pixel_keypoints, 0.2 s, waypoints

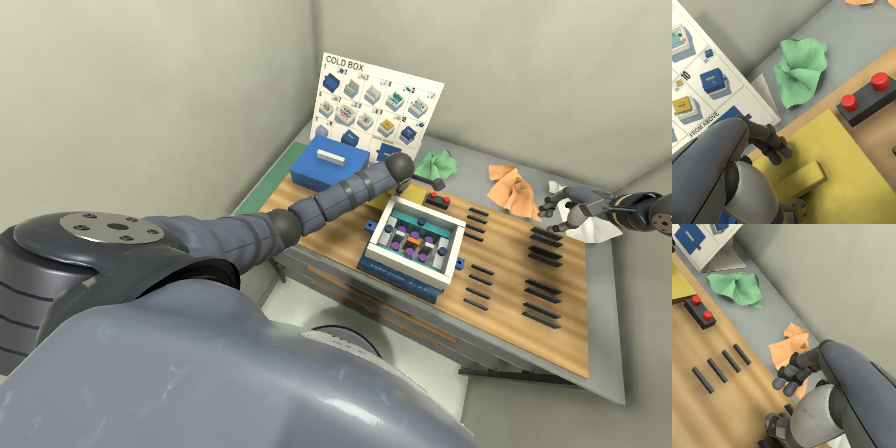R 505 -8 562, 0 50 87, 11 -86 49, 25, tips 15 27 124, 24 67 125, 7 67 125, -10 40 66, -21 39 59. L 207 -109 777, 0 50 87, -45 77 -45, 46, tips 15 -16 124, 23 -77 125, 6 -78 125, -10 -40 66, -22 -39 60. Base. Camera 684, 0 -50 -87

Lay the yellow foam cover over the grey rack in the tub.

R760446500715504503709483497t500500500i500500500m500500500r500500500l500500500 L570415519558462519563444513t500496500i500504500m500504500r500500500l500500500 B500500500
